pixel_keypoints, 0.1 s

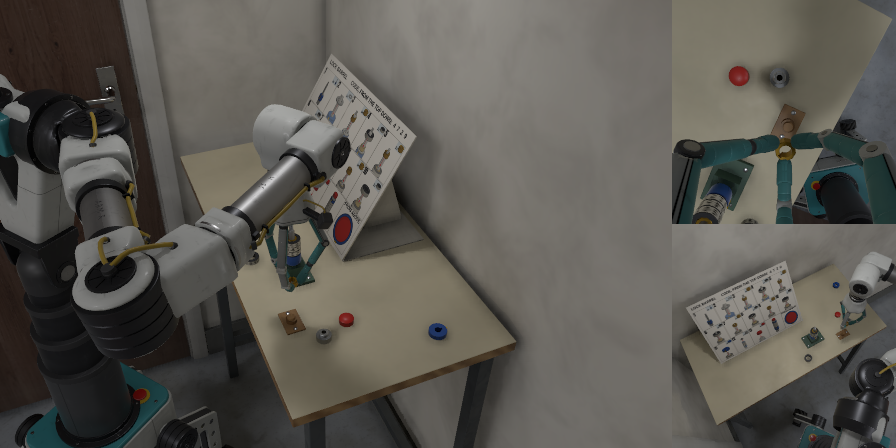R -76 99 1131, 0 80 60, -95 18 -24, 15, tips 0 -12 198, 12 7 199, -13 8 199. Base. Camera 875, 0 -79 -61

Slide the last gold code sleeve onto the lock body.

R453485506461564506451570506t500509497i484492494m516493494 B500500500
